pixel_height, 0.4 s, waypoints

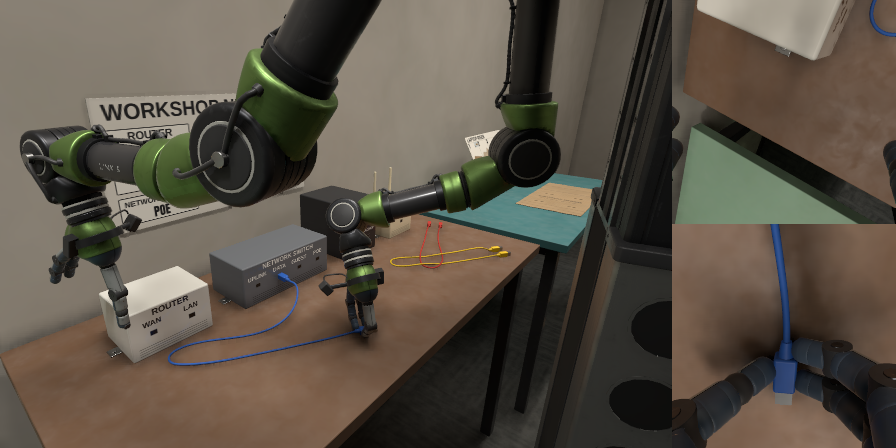R 59 497 717, 6 99 8, -31 -6 95, 10, tips 0 -14 144, 12 13 146, -12 13 146. L -399 339 575, -30 94 15, 84 34 -42, 126, tips 0 75 145, 12 -74 147, -12 -74 147. Base. Camera 514, 0 35 94, 100 0 0

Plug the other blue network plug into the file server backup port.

R364314037500491500490t500506498i500495498m500494497 L091295175 B500500500
